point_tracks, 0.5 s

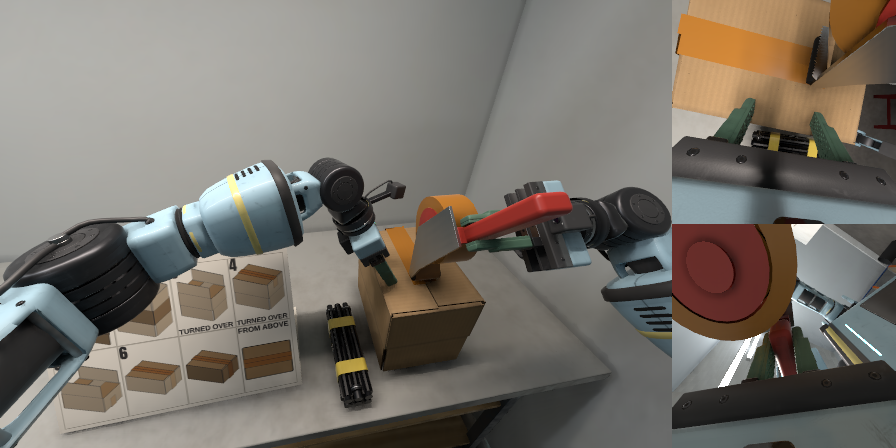R 179 11 331, -99 8 -12, 11 95 -28, 22. L 95 79 513, 47 67 57, 15 58 -80, 70. Base. Head 0 34. Camera 1361, 0 -83 -56
0: (558.6, 224.2, 0.345)
1: (471.0, 216.3, 0.336)
2: (479.6, 248.0, 0.325)
10: (357.6, 222.2, 0.445)
11: (390.0, 280.4, 0.477)
12: (376.6, 248.1, 0.549)
base: (0.000, 0.000, 0.000)
head: (-0.001, 0.599)

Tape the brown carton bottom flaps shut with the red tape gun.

0: (599.8, 268.7, 0.302)
1: (505.5, 271.4, 0.288)
2: (509.0, 290.2, 0.285)
10: (357.7, 222.2, 0.445)
11: (390.1, 280.5, 0.477)
12: (376.6, 248.2, 0.549)
head: (-0.002, 0.600)
